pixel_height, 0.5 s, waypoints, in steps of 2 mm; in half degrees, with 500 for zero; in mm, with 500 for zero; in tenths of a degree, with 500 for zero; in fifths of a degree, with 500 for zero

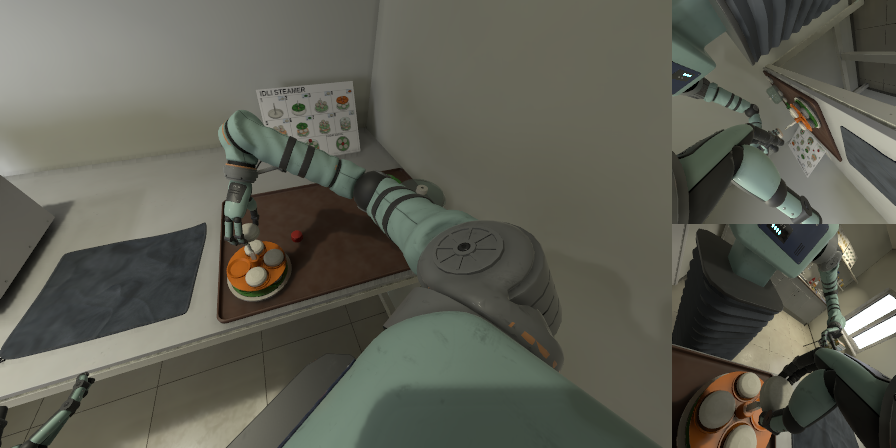R -193 381 331, 0 100 0, -27 0 -96, 43, tips 13 11 104, 18 66 105, 3 68 105. L -420 410 36, -35 21 91, -94 0 -35, 81, tips 13 10 103, 18 -89 104, 3 -90 105. Base. Head -44 47. Camera 1550, 0 73 68, 100 -1 0

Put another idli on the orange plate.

R227250561500463501485t499513499i499492499m500495499 L041398570500500500500t500500500i500500500m500500500 B500500500
